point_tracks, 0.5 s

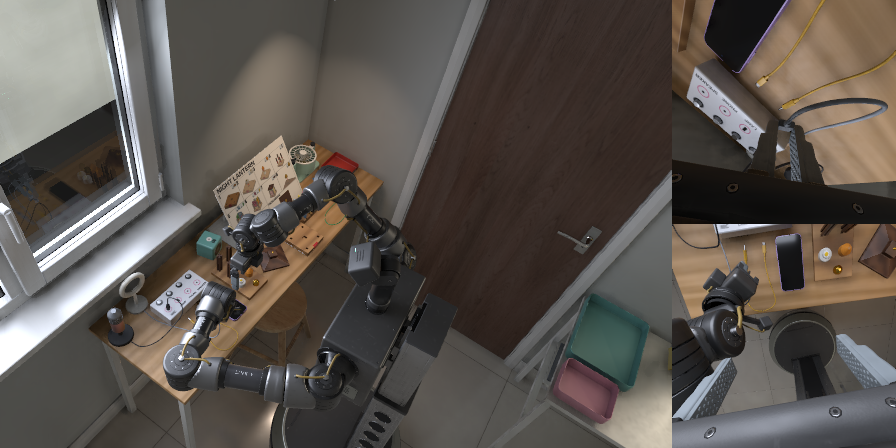R -277 151 1655, -15 64 76, 46 -63 63, 110. L -457 315 1820, -50 27 82, -12 92 -38, 15. Base. Camera 1744, 15 -64 -76
0: (246.8, 248.4, 1.564)
1: (233.6, 286.4, 1.614)
2: (257.1, 257.5, 1.696)
10: (212.1, 310.4, 1.722)
11: (200.0, 320.3, 1.814)
12: (202.2, 310.3, 1.827)
base: (0.000, 0.000, 0.000)

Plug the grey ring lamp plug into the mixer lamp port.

0: (246.7, 248.5, 1.564)
1: (233.6, 286.5, 1.614)
2: (257.1, 257.6, 1.696)
10: (207.5, 300.0, 1.721)
11: (203.2, 311.5, 1.822)
12: (202.8, 303.4, 1.831)
